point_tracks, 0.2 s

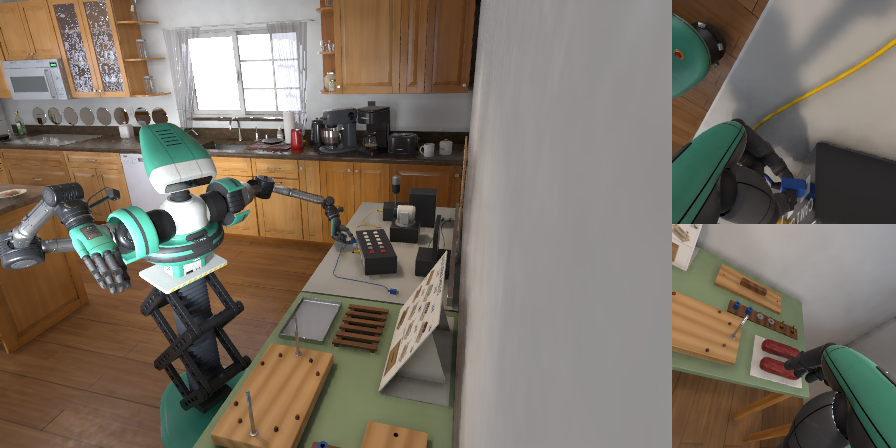R -532 127 996, 4 92 38, 80 20 -57, 96, tips 15 -12 123, 21 106 124, 4 106 125, -13 107 122, -28 104 102. L 77 79 2026, 77 46 -45, 39 -89 -24, 0, tips 12 -37 124, 16 -57 125, 6 -45 63, -10 -43 56, -22 -42 51. Base. Camera 899, -3 -92 -38
0: (98.9, 230.1, 0.950)
1: (99.8, 269.8, 1.029)
2: (124.0, 283.3, 0.963)
3: (0.015, -0.012, 0.123)
4: (0.021, 0.106, 0.124)
5: (0.004, 0.106, 0.125)
6: (-0.013, 0.107, 0.122)
7: (-0.028, 0.104, 0.102)
10: (332.1, 227.9, 2.080)
11: (351.8, 237.6, 2.024)
12: (350.1, 241.2, 2.029)
13: (0.012, -0.037, 0.124)
14: (0.016, -0.057, 0.125)
15: (0.006, -0.045, 0.063)
16: (-0.010, -0.043, 0.056)
17: (-0.022, -0.042, 0.051)
base: (0.000, 0.000, 0.000)

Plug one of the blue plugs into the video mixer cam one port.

0: (98.6, 230.3, 0.950)
1: (99.7, 270.0, 1.029)
2: (123.8, 283.5, 0.963)
10: (331.8, 228.0, 2.080)
11: (351.4, 237.9, 2.023)
12: (349.7, 241.5, 2.028)
13: (0.018, -0.048, 0.120)
14: (0.018, -0.046, 0.121)
16: (-0.010, -0.044, 0.056)
base: (0.000, 0.000, -0.001)
